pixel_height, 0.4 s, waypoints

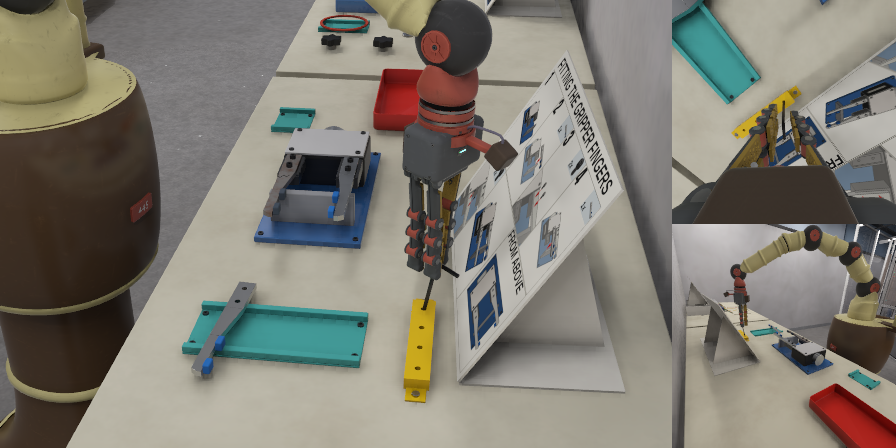R 113 589 937, -4 100 1, 67 2 74, 20. Base. Camera 691, -1 50 86, 100 1 0

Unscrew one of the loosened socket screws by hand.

R431221146499516499500 B500500500
